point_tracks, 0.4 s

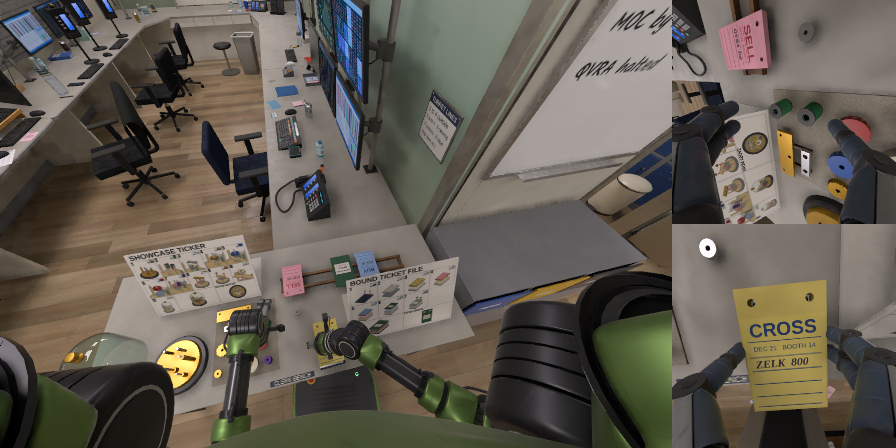R -32 417 810, -5 39 92, 97 -19 13, 82, tips 0 -49 145, 12 50 147, -12 50 147. L -257 346 828, -7 3 100, 2 100 -2, 98, tips 0 59 146, 12 -57 147, -12 -57 147. Base. Camera 989, 0 -59 -81
0: (326.7, 341.3, 0.700)
1: (312.4, 341.9, 0.803)
2: (340.0, 334.7, 0.817)
3: (0.000, -0.049, 0.145)
4: (0.012, 0.050, 0.147)
5: (-0.012, 0.050, 0.147)
10: (256.6, 331.3, 0.709)
11: (265.8, 332.7, 0.827)
12: (265.4, 300.4, 0.830)
13: (0.000, 0.059, 0.146)
14: (0.012, -0.057, 0.147)
15: (-0.012, -0.057, 0.147)
base: (0.000, 0.000, 0.000)

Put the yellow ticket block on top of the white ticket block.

0: (326.7, 341.7, 0.705)
1: (314.5, 341.6, 0.809)
2: (337.9, 335.5, 0.821)
3: (0.000, -0.025, 0.142)
4: (0.012, 0.030, 0.146)
5: (-0.012, 0.030, 0.146)
15: (-0.012, -0.058, 0.147)
